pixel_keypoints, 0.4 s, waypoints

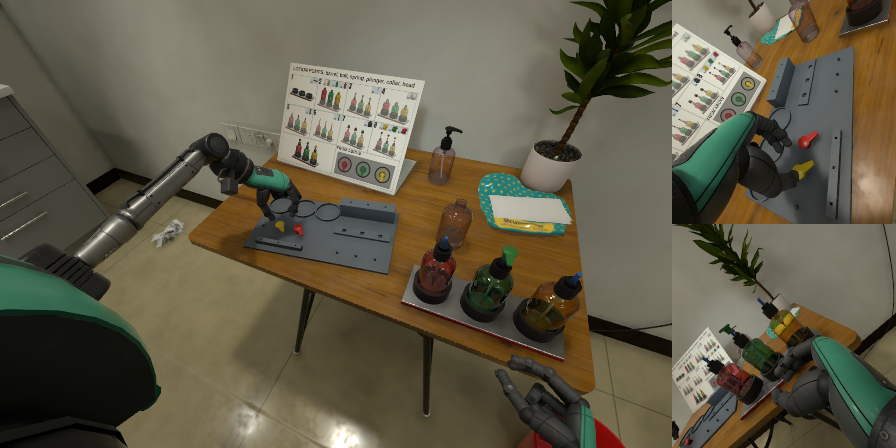R 264 221 445, -50 -49 72, 86 -40 33, 15, tips 15 32 124, 23 62 125, 6 62 125, -10 40 66, -21 39 60. L -133 -27 724, 6 71 70, -93 30 -23, 33, tips 15 -23 125, 24 -71 126, 6 -70 125, -10 -40 66, -21 -39 60. Base. Head 27 39. Camera 1303, -5 -70 -71

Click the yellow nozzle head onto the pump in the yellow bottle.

R765842500665729498682708502t500500500i500500500m500500500r500500500l501500500 L432427522431491519453481523t500499500i500500500m500500501r500500500l500500501 B500500500
